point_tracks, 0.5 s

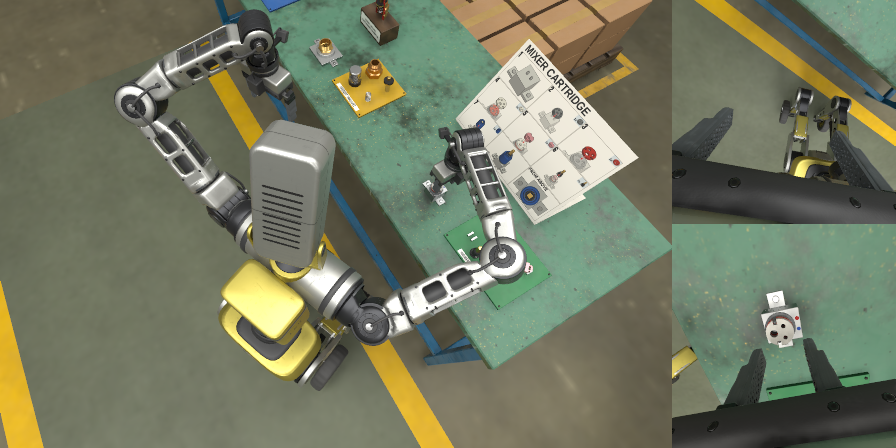R 306 -114 1086, 0 36 93, 85 -49 19, 44. L -153 -293 934, 1 37 93, 78 58 -23, 110. Base. Camera 1048, -1 -37 -93
0: (455.4, 160.8, 0.975)
1: (434.2, 187.9, 1.080)
2: (452.1, 177.3, 1.092)
10: (263.4, 65.7, 0.822)
11: (292.5, 116.3, 0.919)
12: (252.7, 89.3, 0.949)
base: (0.000, 0.000, 0.000)

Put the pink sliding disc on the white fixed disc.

0: (477.9, 173.5, 0.943)
1: (455.1, 201.0, 1.048)
2: (470.6, 188.5, 1.062)
10: (263.5, 65.7, 0.822)
11: (292.5, 116.3, 0.919)
12: (252.7, 89.3, 0.949)
